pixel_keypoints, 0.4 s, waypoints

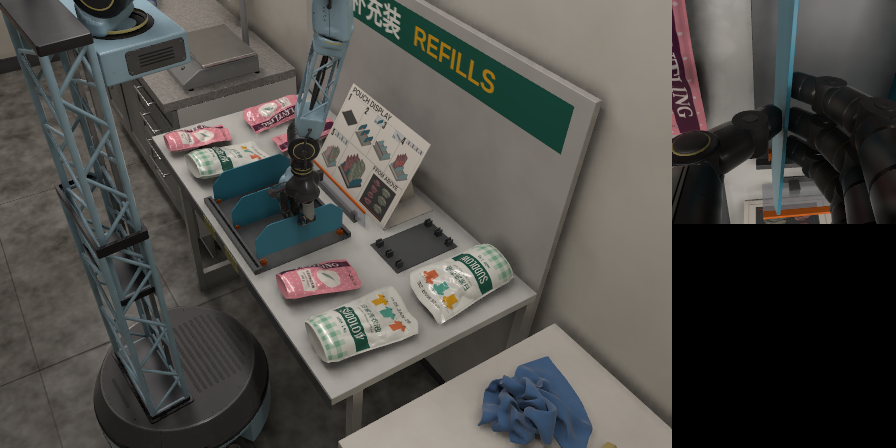R -102 -20 1808, -7 69 72, -50 -65 57, 0, tips 0 -12 175, 30 9 178, 0 9 177, -30 8 178. Camera 1301, 0 -75 -66

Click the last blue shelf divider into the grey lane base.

R466443505466493503462487503t500520490i500490495m500490495r500489494
